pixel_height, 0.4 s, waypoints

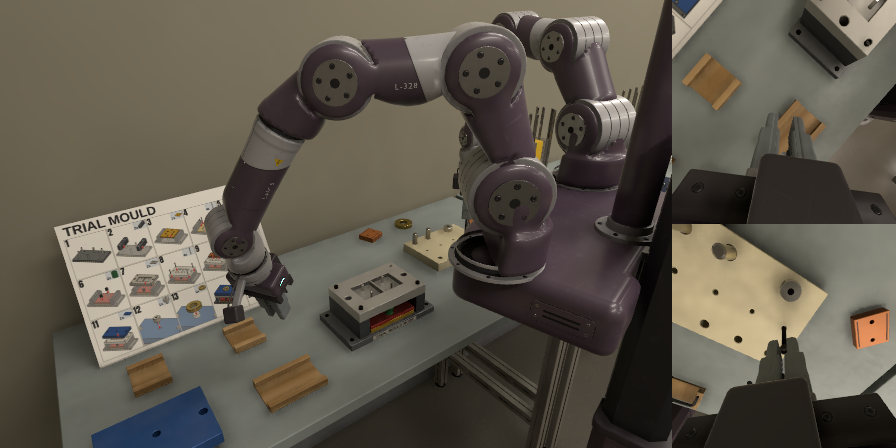R 348 550 1148, 0 100 0, 28 0 96, 8. L -131 495 665, 18 91 37, 90 0 -44, 14. Base. Camera 644, -2 44 90, 100 5 0

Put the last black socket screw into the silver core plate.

R467195150500500500498 L277307149 B500500500
